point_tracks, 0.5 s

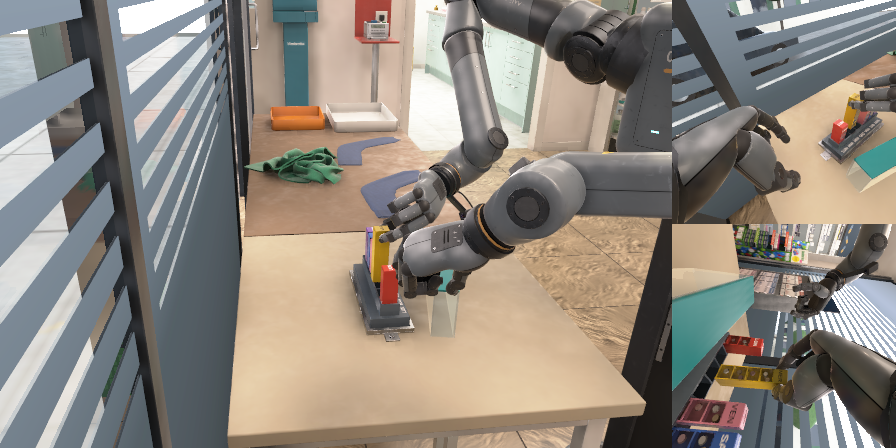R 83 11 963, -87 48 6, 2 16 -99, 6, tips 17 31 123, 25 62 125, 6 45 63, -14 43 56. L 125 82 759, 7 66 75, 99 6 -14, 28, tips 17 -16 123, 26 -77 125, 6 -44 75, -13 -40 66. Base. Camera 552, 1 -92 -40
0: (445.5, 195.7, 0.956)
1: (382.6, 228.4, 0.976)
2: (384.3, 231.0, 0.950)
3: (0.017, 0.031, 0.123)
4: (0.025, 0.062, 0.125)
5: (0.006, 0.045, 0.063)
6: (-0.014, 0.043, 0.056)
10: (433.7, 225.3, 0.669)
11: (445.8, 284.7, 0.756)
12: (410.1, 282.0, 0.762)
13: (0.017, -0.016, 0.123)
14: (0.026, -0.077, 0.125)
15: (0.006, -0.044, 0.075)
16: (-0.013, -0.040, 0.066)
base: (0.000, 0.000, 0.000)

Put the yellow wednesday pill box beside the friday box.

0: (449.0, 196.8, 0.957)
1: (386.3, 229.5, 0.974)
2: (387.6, 231.5, 0.955)
3: (0.020, 0.046, 0.119)
4: (0.024, 0.047, 0.119)
6: (-0.013, 0.043, 0.056)
10: (433.6, 225.4, 0.669)
11: (445.8, 284.8, 0.756)
12: (410.0, 282.2, 0.762)
14: (0.027, -0.077, 0.125)
